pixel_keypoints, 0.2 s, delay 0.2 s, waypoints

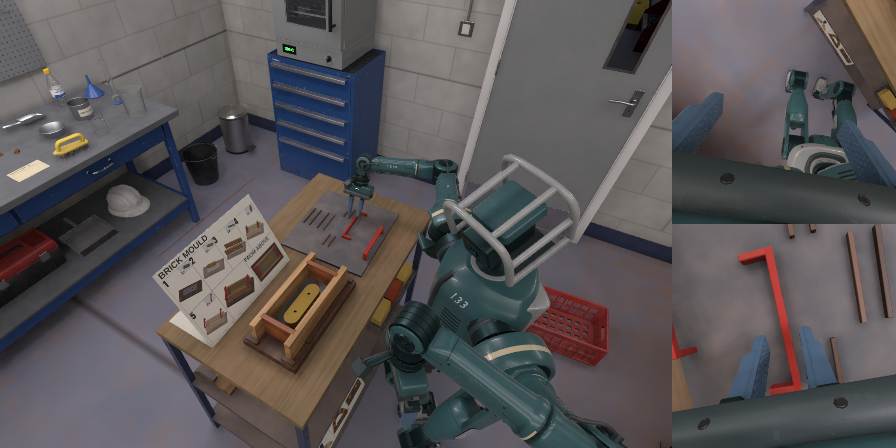R 74 -49 1585, -17 90 41, -89 -32 33, 30. L 119 306 737, 0 72 69, -11 -69 72, 110. Base. Camera 1135, 0 -72 -69

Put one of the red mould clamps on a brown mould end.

R523442503523486503512481503 L570694500 B501500500
